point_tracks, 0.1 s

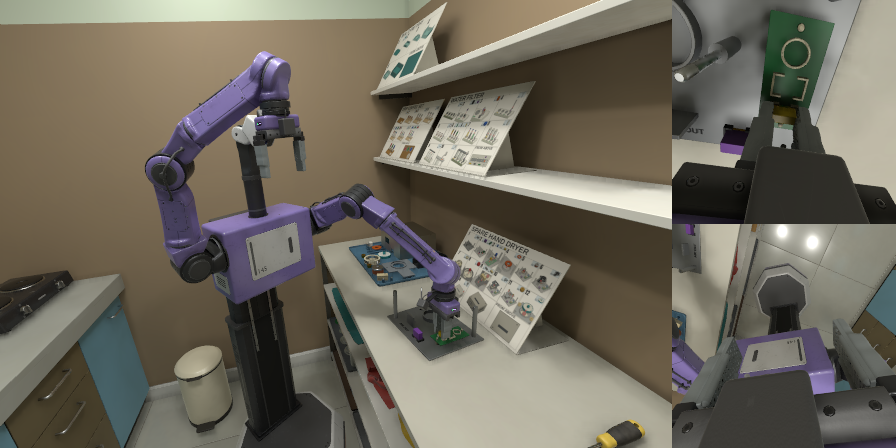R -126 -132 736, 9 95 30, -71 27 -65, 94. L 333 337 954, 8 95 30, 35 25 -90, 23. Base. Camera 682, -8 -95 -30
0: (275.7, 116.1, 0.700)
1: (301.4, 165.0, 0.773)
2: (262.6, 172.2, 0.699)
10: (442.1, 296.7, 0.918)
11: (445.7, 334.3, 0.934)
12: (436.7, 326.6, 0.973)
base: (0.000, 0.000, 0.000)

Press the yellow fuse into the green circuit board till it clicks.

0: (275.4, 116.1, 0.701)
1: (301.2, 164.9, 0.773)
2: (262.4, 172.2, 0.699)
10: (442.1, 296.5, 0.918)
11: (443.2, 332.0, 0.945)
12: (439.0, 328.3, 0.963)
